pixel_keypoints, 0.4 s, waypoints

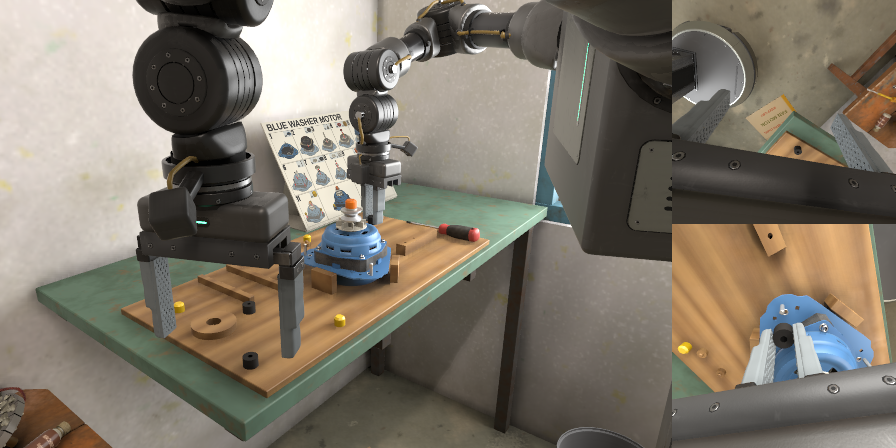R 75 -16 1031, 1 95 32, 62 24 -74, 21. L -96 92 435, 1 95 32, -96 -8 27, 110. Base. Camera 430, -1 -95 -32

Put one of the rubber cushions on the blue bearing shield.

R537408504530491501541496507 L377457497326641501459672501 B500500500
